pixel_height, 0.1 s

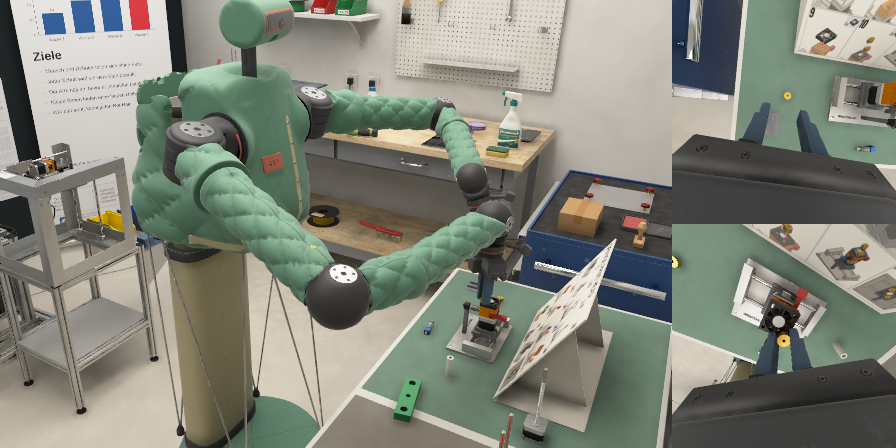R 373 767 1276, 0 100 0, 18 0 -98, 17. L 452 749 1508, 35 91 -24, -57 0 -82, 39. Base. Camera 900, 0 41 91, 100 -1 0

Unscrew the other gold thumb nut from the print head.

R483296134500445500494 L493247151 B500500500
